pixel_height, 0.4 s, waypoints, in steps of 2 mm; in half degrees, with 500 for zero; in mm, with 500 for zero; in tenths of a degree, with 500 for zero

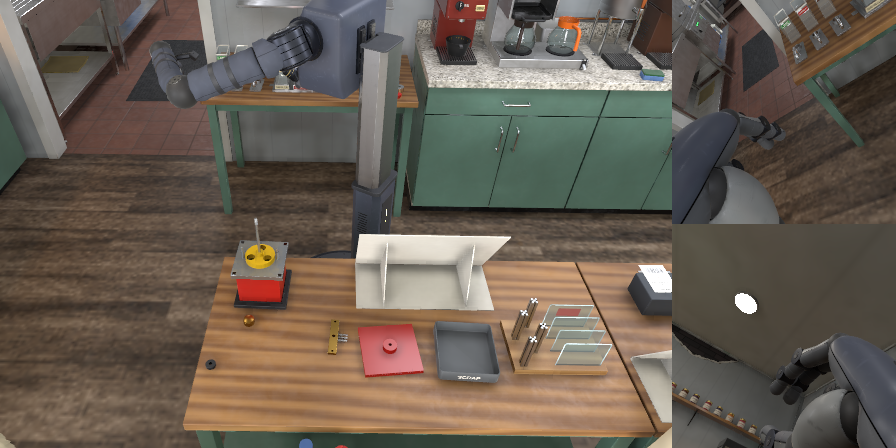R -327 882 2062, -99 6 -15, -6 -100 -1, 26, tips 15 26 124, 24 68 125, 7 67 125, -10 40 66, -21 40 59. L -569 870 1779, -1 100 8, 14 8 -99, 96, tips 15 12 123, 24 -106 124, 6 -106 125, -10 -40 66, -21 -39 60. Base. Camera 2000, 1 65 76, 100 -1 0

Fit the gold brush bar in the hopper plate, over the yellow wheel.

R254060560500500500501t500500500i500500500r500501499l500500500 L179087566500500500500t500500500i500500500m500500500r500501499l499500500 B394500500
